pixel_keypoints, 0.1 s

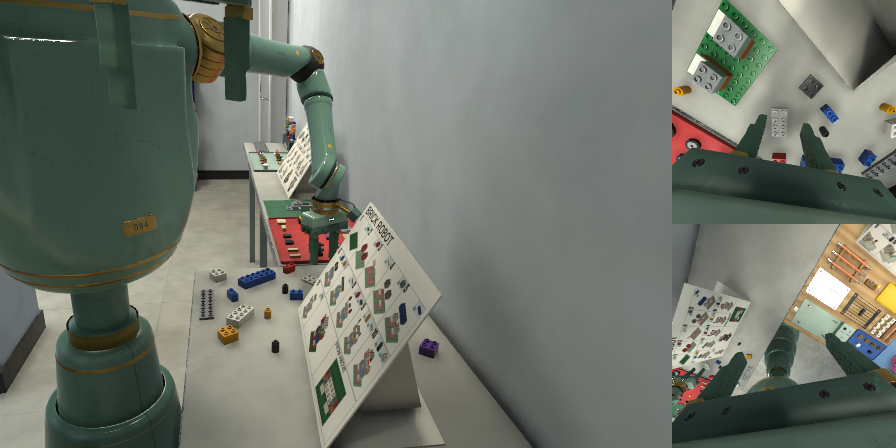R -131 -117 414, -6 94 34, -56 26 -79, 110. L -32 82 1181, -5 94 34, -77 18 -62, 48. Base. Camera 567, 6 -94 -34

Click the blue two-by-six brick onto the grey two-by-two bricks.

R342103500 L476480503462550510487545496 B500500500
